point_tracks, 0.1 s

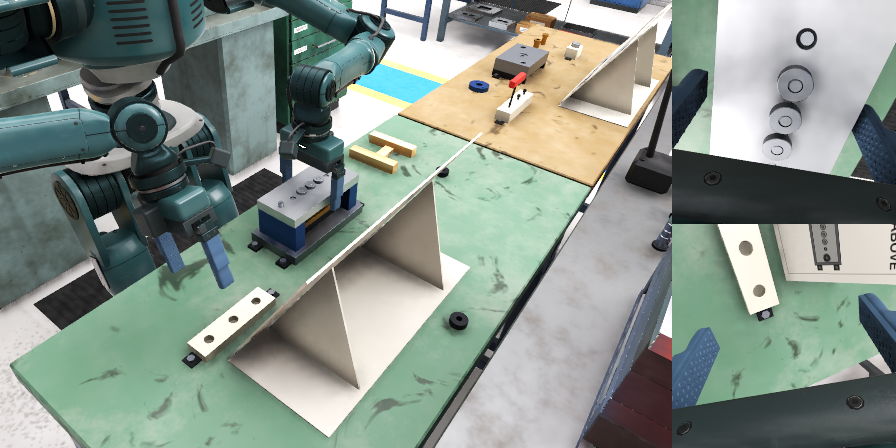R -188 62 700, 23 87 44, 76 12 -64, 104. L -48 -62 960, -5 77 63, -79 -41 45, 106. Base. Camera 644, 5 -77 -63
0: (164.1, 189.9, 0.647)
1: (172.3, 261.0, 0.739)
2: (225.4, 277.2, 0.660)
10: (310.6, 133.3, 0.884)
11: (284.6, 177.4, 0.988)
12: (336.2, 203.2, 0.932)
base: (0.000, 0.000, 0.000)

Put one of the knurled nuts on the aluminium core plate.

0: (164.3, 189.6, 0.647)
1: (172.5, 260.8, 0.739)
2: (225.5, 276.9, 0.659)
10: (310.6, 131.0, 0.883)
11: (284.5, 175.4, 0.987)
12: (336.3, 201.1, 0.930)
